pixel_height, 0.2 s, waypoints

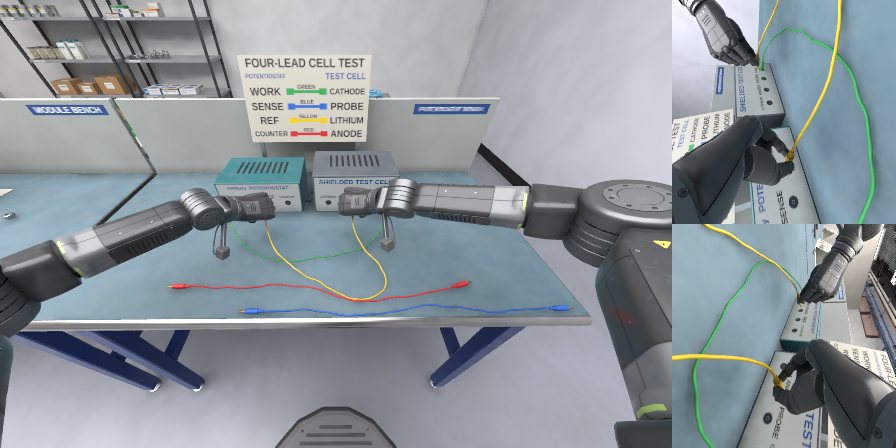R 51 436 522, 8 71 70, -99 0 11, 2, tips 15 34 124, 16 57 125, 7 45 63, -10 43 55, -22 42 50. L -220 455 523, -18 71 68, -97 0 -25, 0, tips 14 -37 125, 16 -59 126, 6 -45 63, -10 -43 56, -22 -42 51. Base. Head 0 40. Camera 522, 0 68 73, 100 0 0

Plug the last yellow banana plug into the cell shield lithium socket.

R343210075500495500498t501508497i501492497r500500500l501499501 L264213063500509500499t502488496i502514496r499500500l501501500 B500500500
